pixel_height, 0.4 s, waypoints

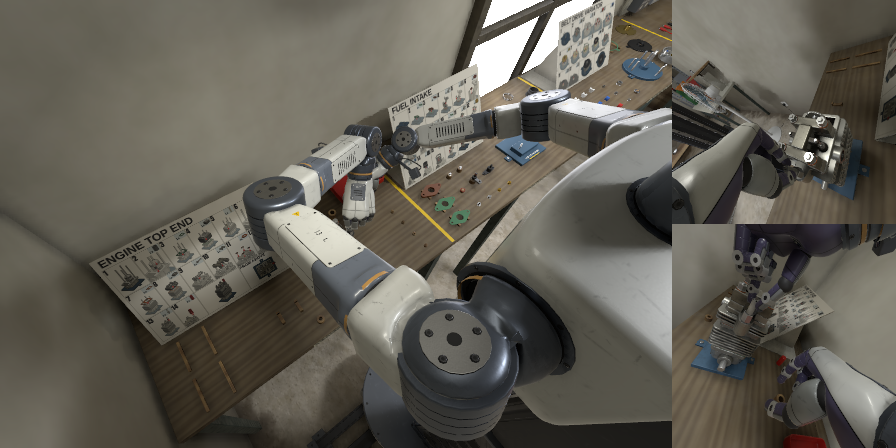R 63 802 600, -19 97 -15, -92 -23 -32, 16, tips 23 25 125, 21 67 126, 7 44 74, -10 40 66, -21 39 60. L 35 730 467, 0 100 0, 8 0 100, 1, tips 16 -35 125, 17 -57 126, 6 -45 63, -10 -43 56, -22 -42 51. Base. Camera 950, 0 84 54, 100 0 0

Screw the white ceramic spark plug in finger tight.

R357199147500500500499t500500500i500500500m500500500r500500499l500500500 L350223220500500500513t500507500i499490499m500501505r500501505l500502503 B500500500
